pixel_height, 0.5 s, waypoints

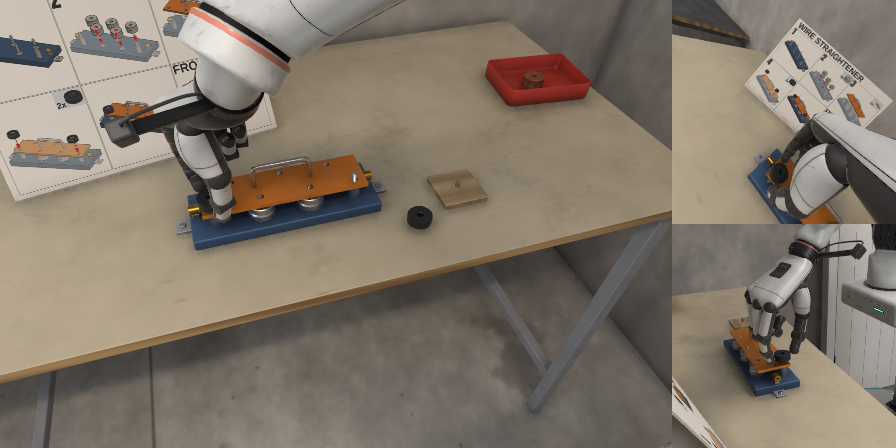R -167 431 474, 0 100 0, -59 0 81, 26, tips 21 33 176, 21 100 178, 9 62 105, -14 57 93, -30 55 85. Camera 507, 0 72 70, 100 0 0

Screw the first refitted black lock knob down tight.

R208193076500500500481t500510500i501488500m500501500r500500500l500500500
